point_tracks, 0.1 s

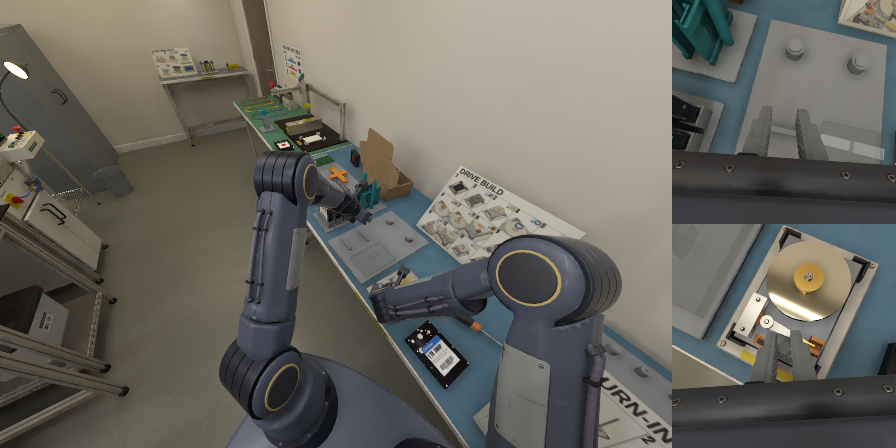R 179 233 726, 27 21 94, 88 34 -33, 12. L 117 -26 877, 49 24 84, 65 54 -53, 24. Camera 735, 0 -70 -72
0: (388.6, 298.9, 0.613)
1: (385.5, 292.8, 0.731)
2: (395.2, 297.2, 0.721)
10: (351.7, 207.3, 0.777)
11: (368.9, 219.4, 0.866)
12: (360.8, 213.5, 0.889)

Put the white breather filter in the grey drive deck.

0: (388.8, 298.9, 0.613)
1: (387.4, 293.6, 0.729)
2: (393.3, 296.3, 0.723)
10: (351.7, 207.3, 0.777)
11: (368.8, 219.4, 0.866)
12: (360.8, 213.5, 0.889)
